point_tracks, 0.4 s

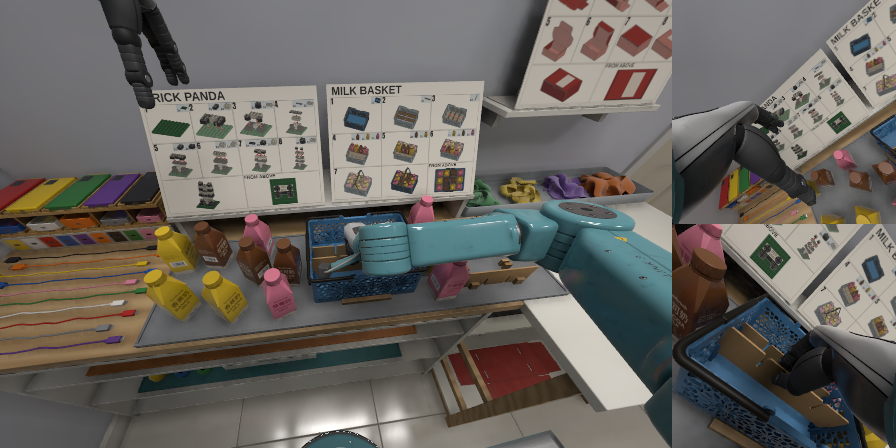R 39 80 527, -2 65 76, -9 -76 64, 0, tips 15 40 123, 21 52 125, 4 53 124. L -225 -183 293, 0 72 69, 18 68 -71, 96, tips 15 12 123, 21 -106 124, 4 -106 125. Camera 513, 0 -72 -69
0: (356.0, 224.6, 0.435)
1: (352.1, 260.9, 0.521)
2: (350.9, 253.6, 0.533)
3: (0.015, 0.040, 0.123)
4: (0.021, 0.052, 0.125)
5: (0.004, 0.053, 0.124)
10: (94.5, -64.1, 0.210)
11: (143.7, 95.9, 0.252)
12: (177.1, 74.1, 0.334)
13: (0.015, 0.012, 0.123)
14: (0.021, -0.106, 0.124)
15: (0.004, -0.106, 0.125)

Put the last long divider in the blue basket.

0: (356.0, 228.7, 0.444)
1: (352.1, 263.8, 0.529)
2: (351.0, 256.5, 0.542)
3: (0.018, 0.066, 0.111)
4: (0.019, 0.033, 0.116)
5: (0.005, 0.045, 0.120)
10: (94.5, -64.1, 0.210)
11: (143.8, 95.9, 0.252)
12: (177.1, 74.1, 0.334)
